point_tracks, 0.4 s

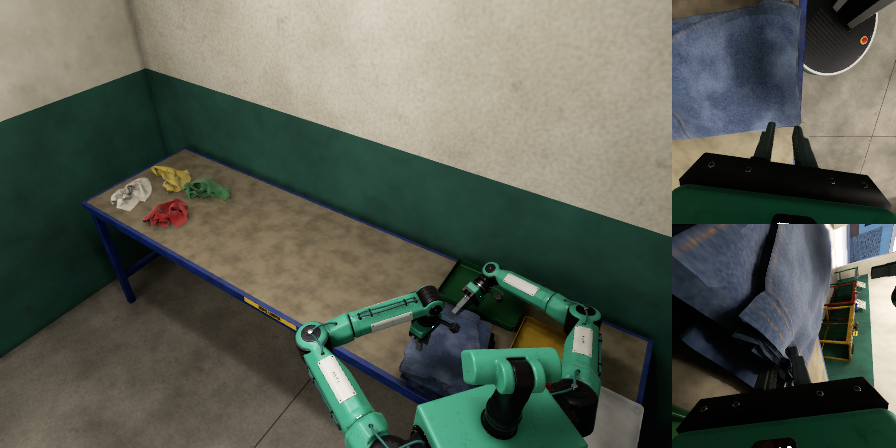R 463 339 1783, -70 71 -4, -43 -47 -77, 19. L 284 395 1530, 0 79 62, -70 44 -56, 26. Base. Camera 1470, 0 -78 -63
0: (476.9, 288.8, 1.788)
1: (456.6, 312.9, 1.798)
2: (454.2, 309.5, 1.768)
10: (425.6, 318.8, 1.456)
11: (417.1, 346.9, 1.518)
12: (425.3, 338.8, 1.543)
base: (0.000, 0.000, 0.000)

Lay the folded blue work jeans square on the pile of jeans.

0: (477.0, 288.8, 1.790)
1: (456.8, 312.7, 1.799)
2: (454.7, 310.2, 1.775)
10: (425.7, 318.8, 1.457)
11: (417.2, 346.9, 1.518)
12: (425.4, 338.8, 1.544)
